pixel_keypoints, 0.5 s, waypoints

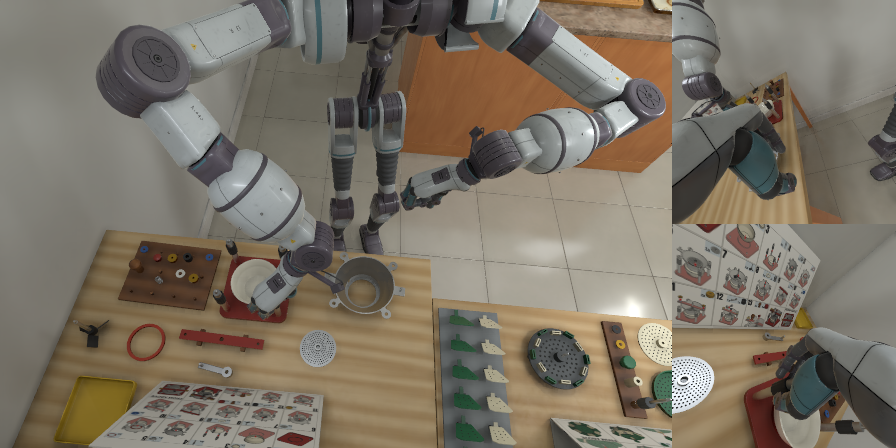R -156 198 1013, -13 35 93, -82 49 -30, 23, tips 21 36 153, 34 79 154, 9 79 155. L 223 -52 1061, -6 48 88, 99 -11 12, 23, tips 21 -28 153, 22 -88 154, 9 -54 93. Base. Camera 1113, 3 -50 -87

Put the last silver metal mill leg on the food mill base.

R442586512437599506440627495t500500500i500502500m500502500 L594431500590468500572471499t500500500i500500500m500500499 B500500500
